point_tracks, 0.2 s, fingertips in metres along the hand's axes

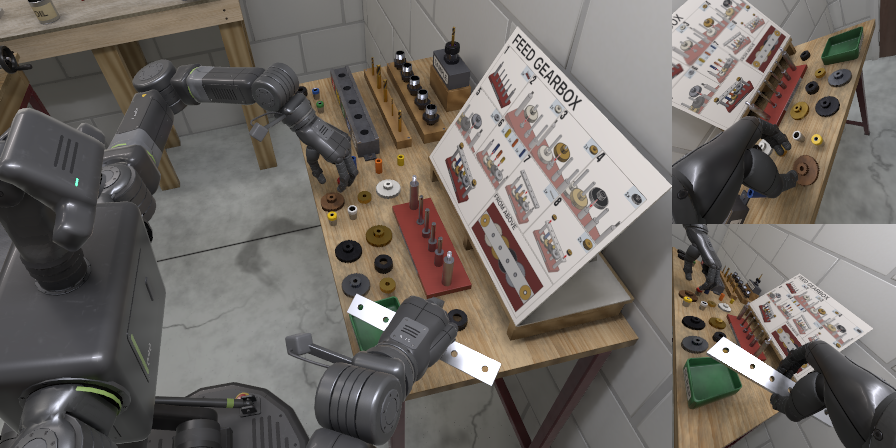R 118 158 709, 30 37 88, 47 -86 20, 26, tips 15 25 124, 24 66 126, 6 67 125, -10 43 56, -22 42 51. L -8 -89 1040, 10 66 74, -89 -28 36, 31, tips 15 -24 124, 24 -70 125, 7 -70 126, -10 -40 66, -21 -40 59. Base. Camera 782, -10 -66 -74
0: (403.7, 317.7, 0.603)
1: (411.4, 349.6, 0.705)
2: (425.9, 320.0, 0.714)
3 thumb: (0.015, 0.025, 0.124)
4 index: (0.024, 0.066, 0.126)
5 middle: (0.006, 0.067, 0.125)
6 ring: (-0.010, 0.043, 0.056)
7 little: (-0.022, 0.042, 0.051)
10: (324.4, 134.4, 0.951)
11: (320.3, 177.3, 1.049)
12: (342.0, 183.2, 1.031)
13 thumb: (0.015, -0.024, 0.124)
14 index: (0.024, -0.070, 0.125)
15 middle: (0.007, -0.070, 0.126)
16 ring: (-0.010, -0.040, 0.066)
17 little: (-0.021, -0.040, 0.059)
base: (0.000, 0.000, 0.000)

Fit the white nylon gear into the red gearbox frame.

0: (403.5, 317.7, 0.603)
1: (413.6, 344.7, 0.706)
2: (423.4, 324.7, 0.712)
3 thumb: (0.018, 0.050, 0.116)
4 index: (0.022, 0.055, 0.122)
5 middle: (0.006, 0.057, 0.121)
7 little: (-0.021, 0.042, 0.051)
10: (341.0, 125.0, 0.942)
11: (335.2, 169.1, 1.040)
12: (357.4, 175.1, 1.022)
14 index: (0.024, -0.069, 0.125)
